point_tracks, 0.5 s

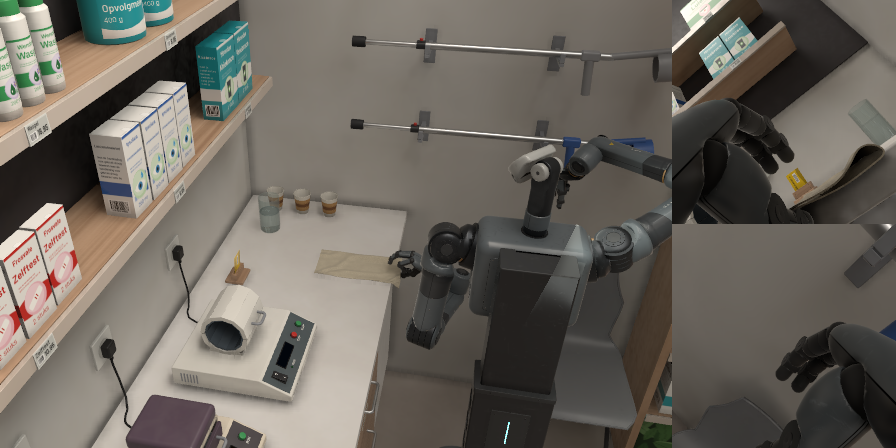R 727 -85 2109, 0 84 54, -6 -54 84, 60, tips 17 8 124, 27 85 124, 6 85 125, -13 40 67. L 208 150 2205, -87 27 41, 43 82 37, 45, tips 17 -16 124, 26 -77 125, 6 -78 124, -13 -40 67. Camera 2238, 0 -84 -54
0: (561.2, 165.0, 2.045)
1: (558.5, 203.4, 2.076)
2: (550.0, 191.3, 2.143)
3: (0.017, 0.008, 0.124)
4: (0.027, 0.085, 0.124)
5: (0.006, 0.085, 0.125)
6: (-0.013, 0.040, 0.067)
10: (427.2, 257.6, 2.155)
11: (398.8, 273.7, 2.217)
12: (391.2, 258.7, 2.192)
13: (0.017, -0.016, 0.124)
14: (0.026, -0.077, 0.125)
15: (0.006, -0.078, 0.124)
16: (-0.013, -0.040, 0.067)

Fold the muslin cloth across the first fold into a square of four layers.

3: (0.017, 0.009, 0.124)
5: (0.006, 0.084, 0.125)
10: (427.3, 256.9, 2.153)
11: (398.3, 271.9, 2.213)
12: (391.9, 259.1, 2.192)
13: (0.017, -0.021, 0.124)
14: (0.026, -0.072, 0.125)
15: (0.006, -0.073, 0.124)
